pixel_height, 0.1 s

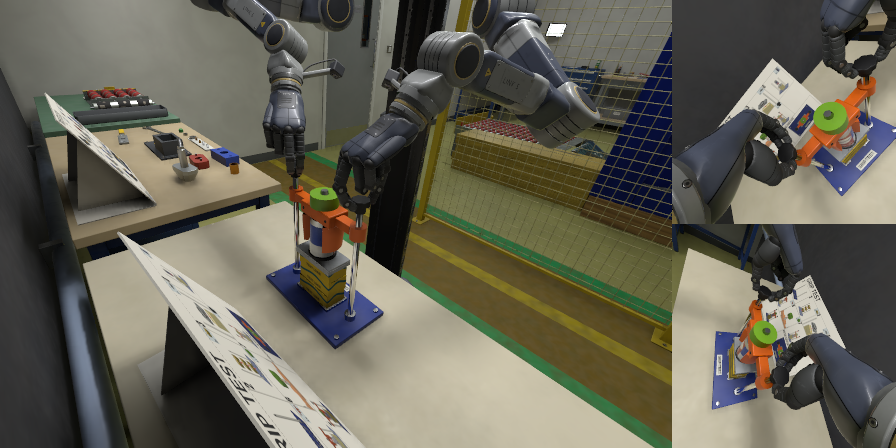R -73 227 606, 0 100 1, 10 1 -100, 24, tips 14 27 124, 24 67 125, 7 66 126, -10 41 57, -21 41 52. L 52 227 463, 1 100 0, 92 -1 40, 24, tips 15 -27 124, 24 -65 125, 6 -66 126, -10 -42 57, -22 -42 51. Base. Camera 517, 2 51 86, 100 -5 0

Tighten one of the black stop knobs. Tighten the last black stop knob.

R294164290500542500485t502518495i499491497m499491496r500502499l500501499 L360198290500541501485t501484496i499509497m501509497r499499499l500500500 B500500500
